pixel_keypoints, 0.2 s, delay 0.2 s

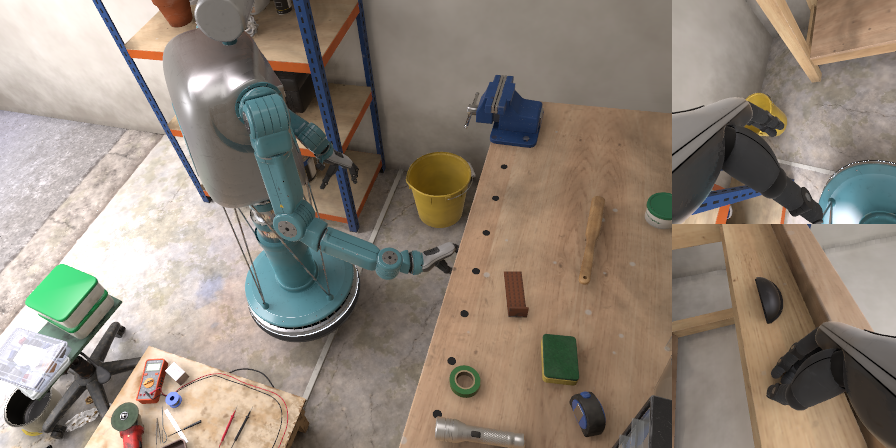R 357 125 1413, 81 55 21, 58 -79 -19, 9, tips 15 35 125, 21 58 126, 4 59 125. L 10 -139 1763, -9 72 69, -92 21 -34, 96, tips 15 12 123, 21 -106 124, 4 -106 125. Camera 1960, -17 -63 -76

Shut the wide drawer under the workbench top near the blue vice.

R603534495632578496641562495t500500500i500500500m500507503 L505394500486442500517433500
